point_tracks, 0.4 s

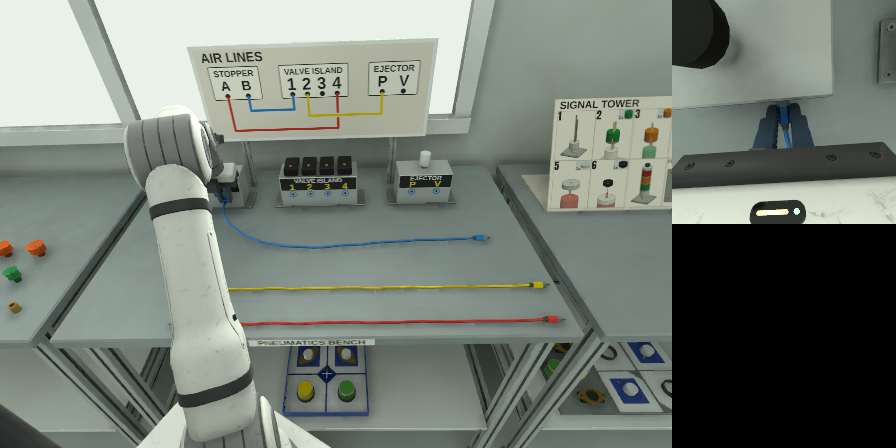R -314 -74 1027, 4 55 83, 100 -2 -3, 13. Base. Camera 648, -4 -77 -64
0: (210.8, 168.4, 0.927)
1: (218.6, 197.2, 1.027)
2: (230.2, 196.9, 1.026)
base: (0.000, 0.000, 0.000)

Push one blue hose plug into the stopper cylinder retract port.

0: (211.9, 166.9, 0.934)
1: (221.9, 195.1, 1.035)
2: (228.8, 194.9, 1.034)
